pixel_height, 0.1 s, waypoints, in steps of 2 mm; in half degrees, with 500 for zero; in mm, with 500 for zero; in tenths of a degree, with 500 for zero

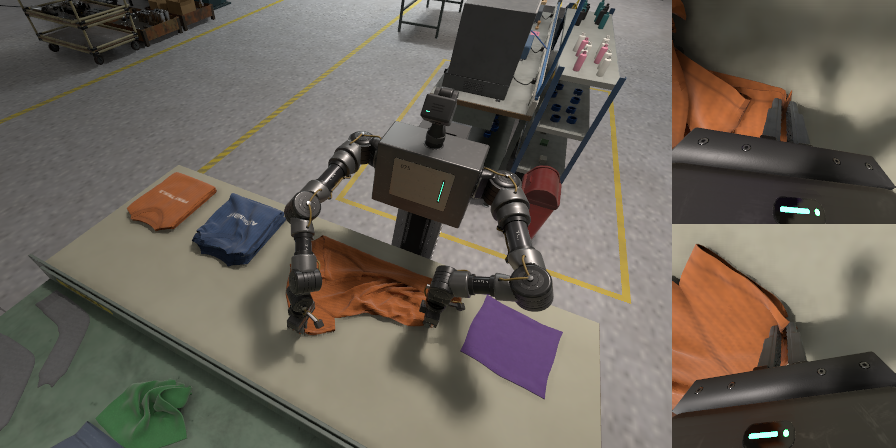R -102 1181 618, -1 100 -1, -47 -1 -88, 10. L 356 1181 643, 0 100 0, -34 0 -94, 9. Base. Camera 2016, 1 72 70, 100 -2 0

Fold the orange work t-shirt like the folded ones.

R302327415500500499499 L427322415500500500501 B500500500
